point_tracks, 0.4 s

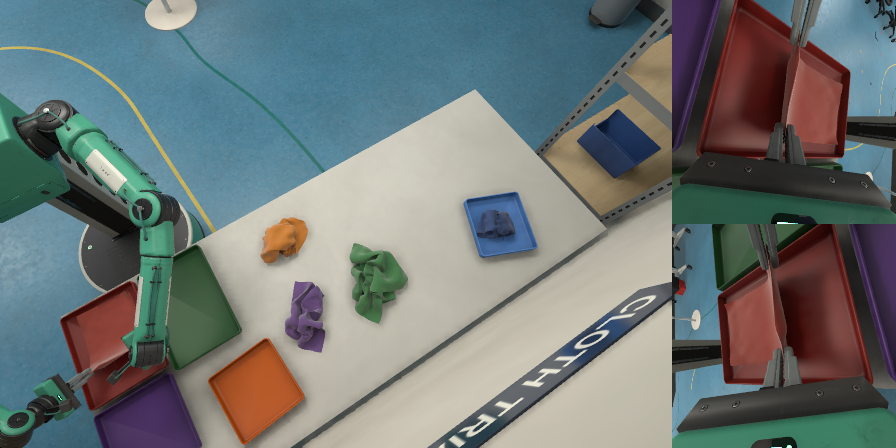R -747 450 1083, 20 -28 94, 48 86 15, 4. L -618 376 1109, -60 19 78, -47 -87 -15, 5. Base. Camera 2015, -1 -35 -94
0: (48.4, 402.9, 0.971)
1: (83.8, 369.9, 1.082)
2: (88.5, 376.3, 1.085)
10: (141.0, 348.3, 1.016)
11: (131.6, 342.0, 1.107)
12: (136.1, 348.6, 1.111)
base: (0.000, 0.000, 0.000)

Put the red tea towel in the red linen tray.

0: (59.7, 414.0, 0.985)
1: (93.7, 380.8, 1.097)
2: (98.0, 386.6, 1.100)
10: (150.6, 359.6, 1.031)
11: (140.9, 352.8, 1.123)
12: (144.9, 358.7, 1.126)
